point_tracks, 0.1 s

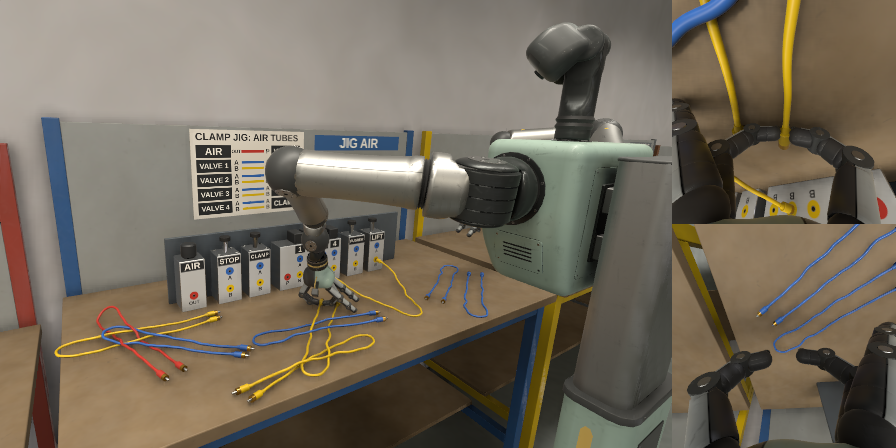R 516 25 1374, -8 94 32, -83 11 -55, 24, tips 0 -22 129, 23 100 132, 0 20 130, -23 99 132. L -44 246 1174, 5 87 48, -99 -2 16, 6, tips 0 14 127, 23 -102 130, 0 -10 129, -23 -103 128. Base. Camera 527, 4 -97 -25
0: (487.7, 197.4, 1.336)
1: (484.5, 229.3, 1.386)
2: (476.7, 230.8, 1.362)
3: (0.000, -0.022, 0.129)
4: (0.023, 0.100, 0.132)
5: (0.000, 0.020, 0.130)
6: (-0.023, 0.099, 0.132)
10: (317.5, 271.9, 1.116)
11: (316.2, 304.0, 1.176)
12: (324.8, 304.4, 1.172)
13: (0.000, 0.014, 0.127)
14: (0.023, -0.102, 0.130)
15: (0.000, -0.010, 0.129)
16: (-0.023, -0.103, 0.128)
base: (0.000, 0.000, 0.000)

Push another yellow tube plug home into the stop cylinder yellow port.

0: (487.6, 197.4, 1.336)
1: (484.4, 229.4, 1.386)
2: (476.5, 230.8, 1.362)
4: (0.023, 0.103, 0.128)
5: (0.000, 0.020, 0.131)
6: (-0.023, 0.103, 0.128)
10: (317.4, 272.6, 1.116)
11: (317.2, 304.6, 1.176)
12: (323.7, 305.0, 1.173)
13: (0.000, -0.003, 0.117)
15: (0.000, 0.017, 0.109)
16: (-0.023, -0.104, 0.128)
